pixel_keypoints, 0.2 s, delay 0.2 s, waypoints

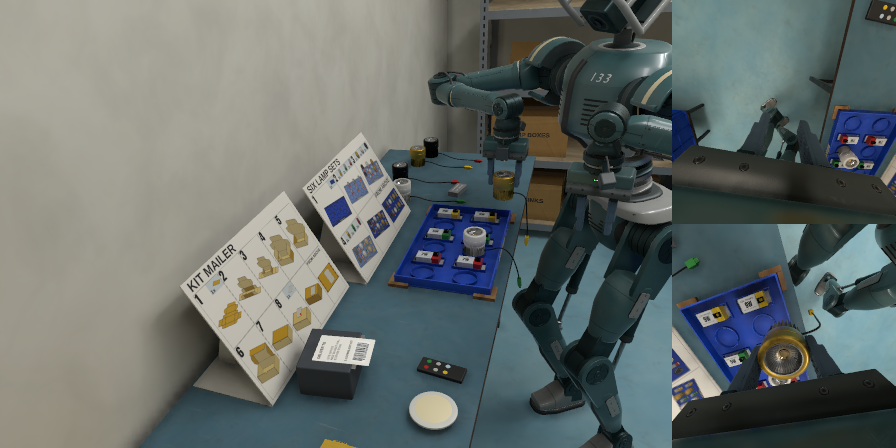R 462 -119 1485, 10 88 47, 88 14 -45, 58. L 505 3 1057, 10 88 47, -85 -17 50, 39. Base. Camera 1605, -10 -88 -47

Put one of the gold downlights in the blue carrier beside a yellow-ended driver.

R660394519645452515671455521 L763416500739497500771505500 B500500500
